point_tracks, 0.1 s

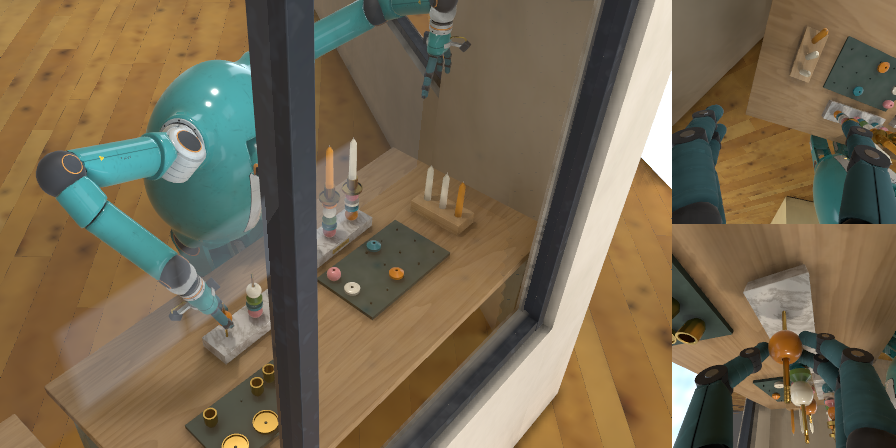R -265 221 1739, 34 52 79, -57 -55 61, 29, tips 0 -23 146, 12 24 147, -12 22 146. L 269 -393 2000, -1 75 67, -44 59 -67, 126, tips 0 75 145, 12 -74 147, -12 -74 147. Base. Camera 1432, 1 -75 -67
0: (198.7, 294.0, 1.644)
1: (228.2, 322.8, 1.724)
2: (218.4, 309.9, 1.754)
3: (0.000, -0.023, 0.146)
4: (0.012, 0.024, 0.147)
5: (-0.012, 0.022, 0.146)
10: (438.3, 38.5, 1.920)
11: (424.2, 91.5, 1.951)
12: (442.8, 66.7, 2.049)
13: (0.000, 0.075, 0.145)
14: (0.012, -0.074, 0.147)
15: (-0.012, -0.074, 0.147)
base: (0.000, 0.000, 0.000)

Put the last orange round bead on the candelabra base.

0: (199.0, 295.5, 1.648)
1: (226.8, 322.2, 1.732)
2: (220.1, 313.2, 1.752)
3: (0.000, -0.014, 0.143)
4: (0.012, 0.015, 0.145)
5: (-0.012, 0.016, 0.145)
10: (438.2, 38.5, 1.920)
11: (424.1, 91.5, 1.951)
12: (442.8, 66.6, 2.049)
